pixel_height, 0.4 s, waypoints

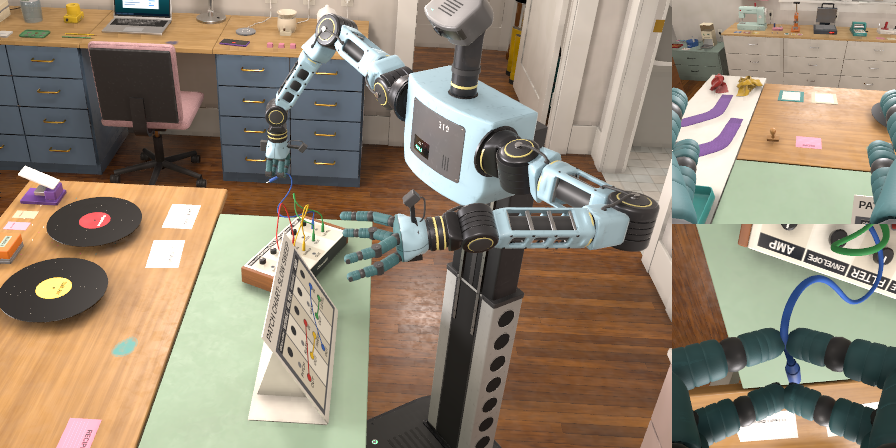R -150 1156 2048, 1 100 0, -17 0 -99, 0, tips 19 -7 111, 19 9 110, -19 6 110, -19 -6 110. L 44 744 1084, -99 15 -5, -5 0 100, 112, tips 19 66 131, 19 -66 131, -19 -66 131, -19 66 131. Base. Camera 1374, 1 54 84, 100 -2 0

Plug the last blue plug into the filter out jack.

R287178231501442492500t500505497i500494496m500495497r500505497 L350244630500500500500 B500500500
